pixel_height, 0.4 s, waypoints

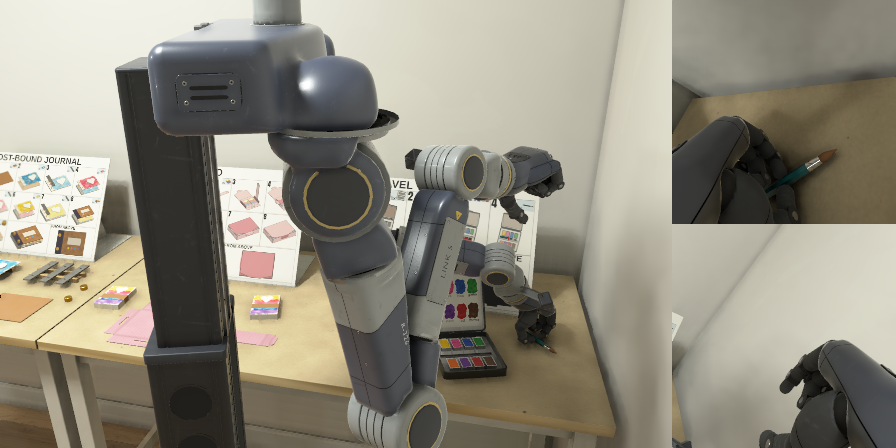R 295 299 820, 47 79 38, 61 -61 50, 25, tips 15 19 125, 15 75 125, 6 43 74, -10 40 66, -22 39 59. L 415 700 1040, 0 100 0, -88 0 -47, 0, tips 17 -35 106, 19 -56 107, 7 -43 73, -10 -40 66, -21 -39 59. Base. Camera 695, -1 37 93, 100 2 0

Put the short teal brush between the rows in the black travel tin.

R531201397t500500500i500500500m500501500r500500500l501500500 L533338003500500500499t500498499i500502500m500500496r500500496l500499496 B500500500
